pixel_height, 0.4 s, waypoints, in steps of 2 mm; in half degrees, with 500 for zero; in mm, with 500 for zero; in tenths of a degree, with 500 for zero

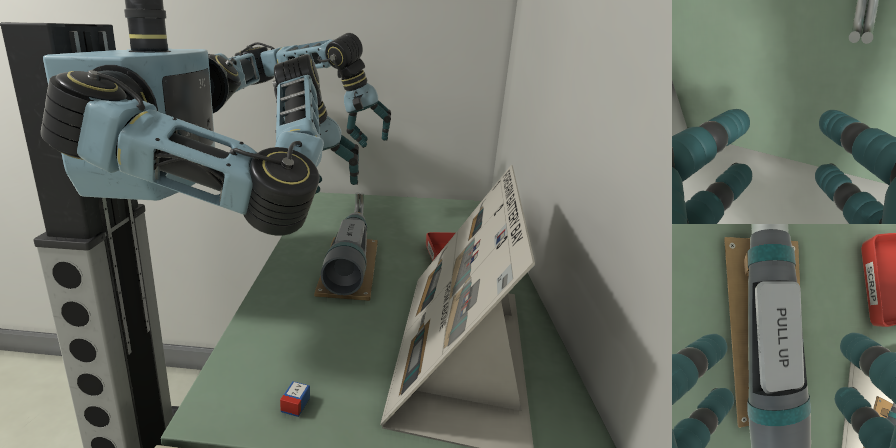R 1 282 963, 32 91 26, 95 -28 -16, 64, tips 19 -40 131, 19 40 131, -19 40 131, -19 -40 131. L 100 251 1237, 36 93 11, -93 35 14, 39, tips 19 28 131, 19 -27 131, -19 -28 131, -19 28 131. Base. Camera 1269, 0 37 93, 100 -1 0

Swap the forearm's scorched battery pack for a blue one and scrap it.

R350227436470500537501t500500500i500500500m500500500r500500500 Lt500500499i500499500m500500501r500500501 B500500500
